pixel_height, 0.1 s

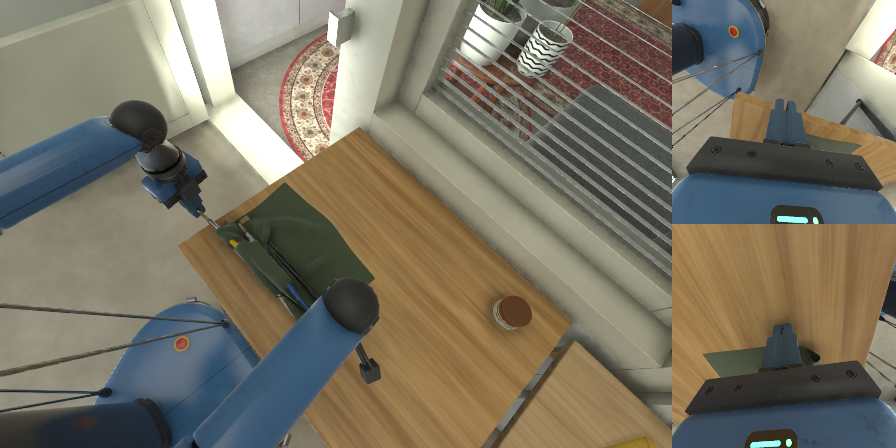R 55 660 100, -2 100 3, -76 0 -65, 2. L -232 646 335, 12 99 -9, 61 0 79, 4. Base. Camera 679, 9 90 43, 100 -9 0

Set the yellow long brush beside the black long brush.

R331328018500500500498 L189203033500500501496
